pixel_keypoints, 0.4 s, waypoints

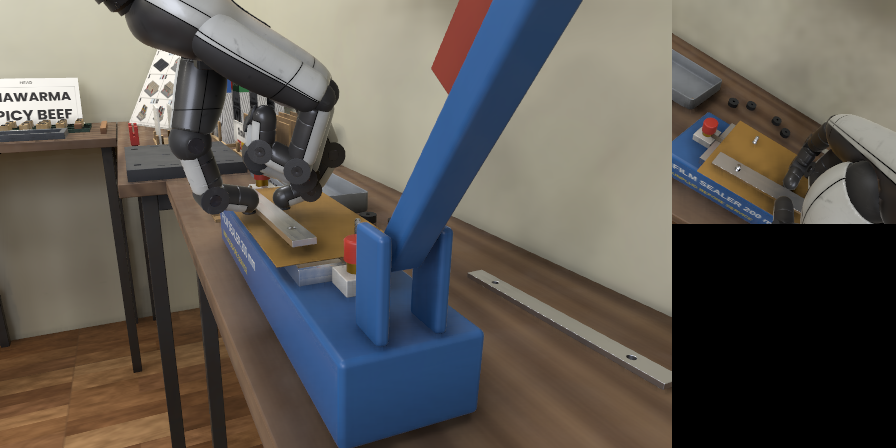R -67 -7 439, -4 91 40, 93 -11 36, 0, tips 25 57 154, 25 90 155, 9 64 89, -15 61 79, -31 59 72. Base. Camera 205, 0 -95 -31

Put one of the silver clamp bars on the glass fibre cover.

R418279499407494497435489501t500505497i501496499m500500500r500500500l501500500 B500500500
